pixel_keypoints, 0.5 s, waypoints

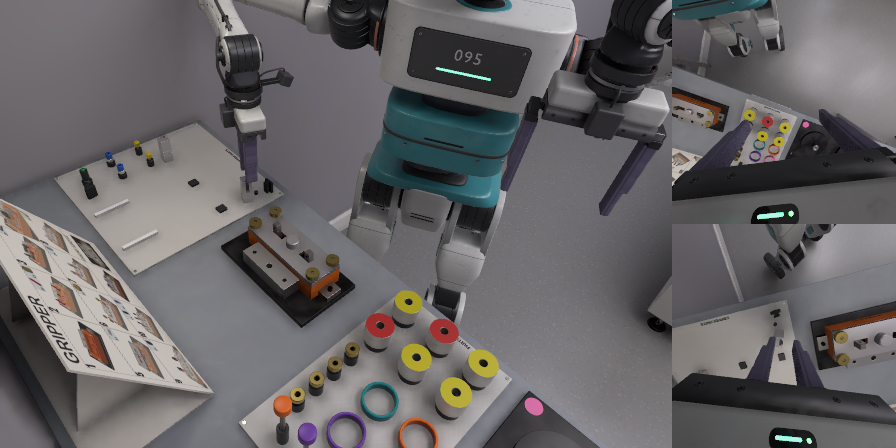R -184 -113 1035, -7 71 70, 37 68 -64, 32. L 314 -46 701, -8 70 71, 95 26 -15, 128. Base. Camera 1613, 8 -70 -71

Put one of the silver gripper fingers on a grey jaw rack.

R406347511406408510413430511 L755345500771472500666433500 B500500500
